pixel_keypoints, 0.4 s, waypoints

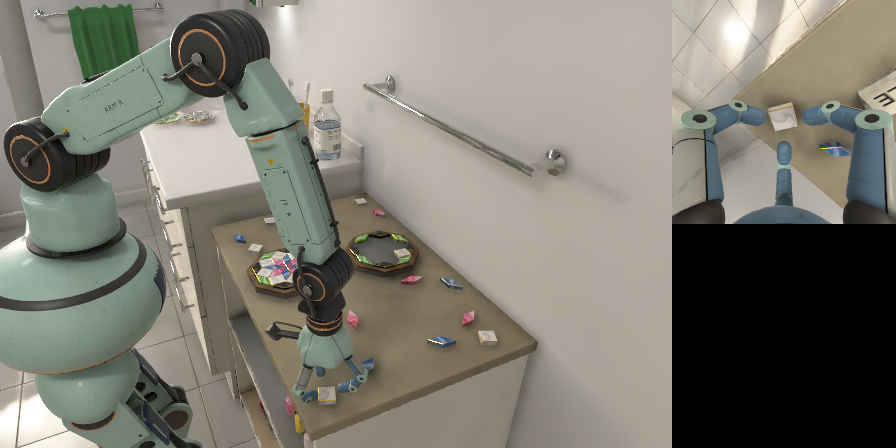R -19 293 898, 0 86 51, 67 -38 63, 44, tips 0 -30 132, 26 15 133, -26 15 132. Base. Camera 732, -1 -86 -51

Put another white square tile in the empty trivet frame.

R488680505476770504501738504t500501500i499500500m500500500 B500500500
